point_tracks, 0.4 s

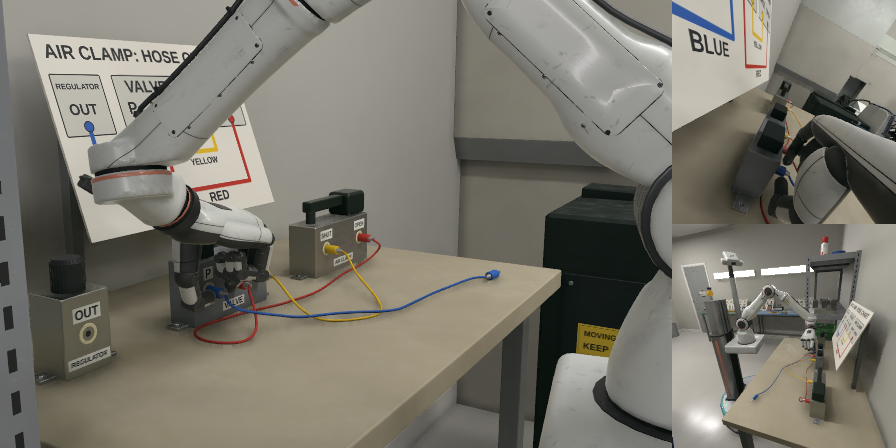R -163 108 1023, 1 87 49, 61 -39 69, 12, tips 25 43 154, 25 89 156, 9 63 93, -15 60 82, -31 58 74. Base. Camera 338, 0 -98 -19
0: (214.5, 225.3, 0.964)
1: (213.9, 303.0, 1.012)
2: (229.7, 292.9, 1.033)
3: (0.025, 0.043, 0.154)
4: (0.025, 0.089, 0.156)
5: (0.009, 0.063, 0.093)
6: (-0.015, 0.060, 0.082)
7: (-0.031, 0.058, 0.074)
base: (0.000, 0.000, 0.000)

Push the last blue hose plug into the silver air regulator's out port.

0: (217.7, 217.2, 0.962)
1: (215.9, 296.4, 1.008)
2: (234.7, 284.5, 1.033)
3: (0.024, 0.040, 0.154)
4: (0.024, 0.093, 0.156)
5: (0.009, 0.062, 0.104)
6: (-0.014, 0.058, 0.091)
7: (-0.030, 0.055, 0.082)
